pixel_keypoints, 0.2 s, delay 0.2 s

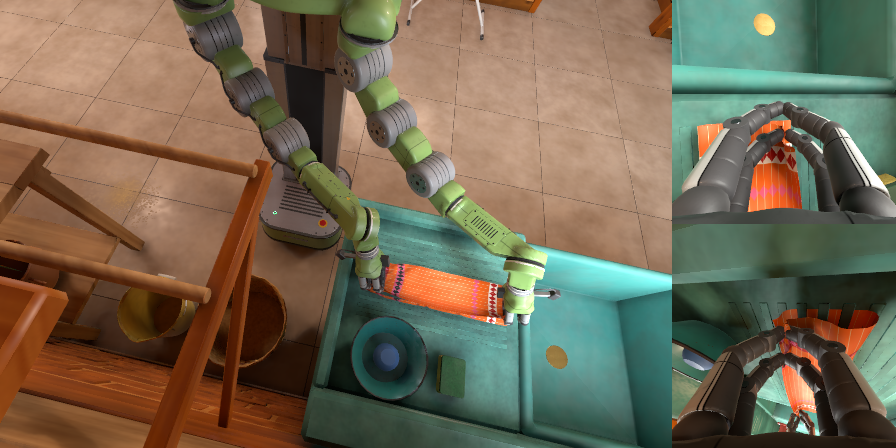R 112 175 912, 21 70 68, 30 -71 63, 0, tips 19 -4 147, 18 7 148, -18 6 148, -18 -5 149. L 504 262 898, 27 69 67, -24 72 -64, 0, tips 18 4 148, 18 -6 149, -18 -7 148, -18 8 148. Camera 938, 6 -40 -91

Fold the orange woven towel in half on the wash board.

R532553512537596511538588511t500507497i500487494m500487494r500513494 L678605511673644509673634509t500485492i500523488m500521489r500479489
